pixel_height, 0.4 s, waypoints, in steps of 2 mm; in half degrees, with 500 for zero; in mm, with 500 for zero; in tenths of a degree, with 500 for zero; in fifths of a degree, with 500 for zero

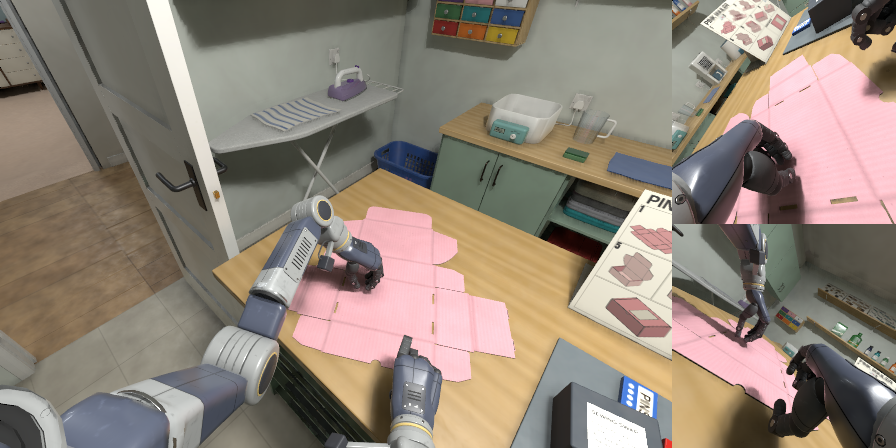R 126 592 281, 16 77 62, 19 -64 74, 24, tips 16 20 106, 17 74 107, 6 44 74, -10 40 66, -21 39 59. L 65 608 489, 0 100 0, -100 0 -1, 12, tips 15 -34 125, 21 -60 125, 4 -61 126, -12 -61 122, -28 -63 109. Base. Head 14 40. Camera 1489, 0 65 76, 100 0 0

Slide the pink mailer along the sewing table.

R402365449t500500500i500500500m500500500r500500500l500500500 L361285438500500500501t500500500i500500500m500500500r500500500l500500500 B500500500
